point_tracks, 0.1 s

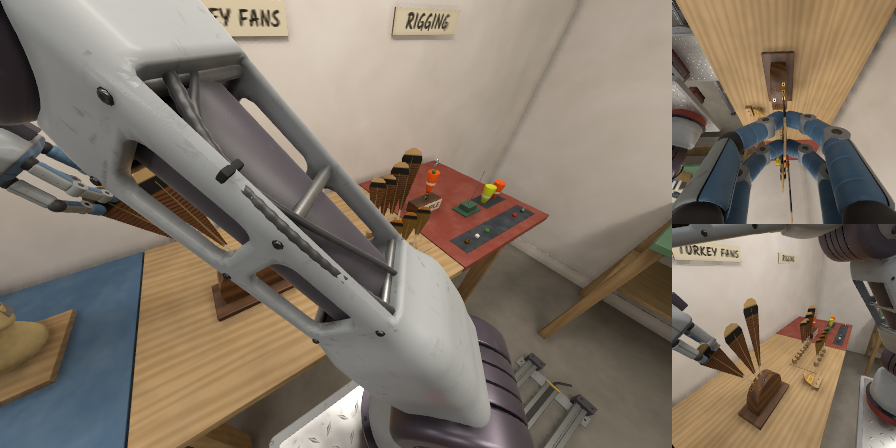R -397 -41 383, 43 49 76, -51 -57 65, 0, tips 19 -4 146, 18 6 146, -18 5 145, -18 -6 145. Base. Camera 590, 0 -76 -65
0: (-8.9, 146.3, 0.292)
1: (102.1, 201.8, 0.377)
2: (104.1, 195.9, 0.390)
3: (0.019, -0.004, 0.146)
4: (0.018, 0.006, 0.146)
5: (-0.018, 0.005, 0.145)
6: (-0.018, -0.006, 0.145)
base: (0.000, 0.000, 0.000)

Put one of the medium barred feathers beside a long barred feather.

0: (-4.8, 147.4, 0.294)
1: (104.4, 202.4, 0.379)
2: (106.3, 196.6, 0.392)
3: (0.018, 0.023, 0.127)
4: (0.018, -0.033, 0.114)
5: (-0.018, -0.032, 0.117)
6: (-0.018, 0.031, 0.118)
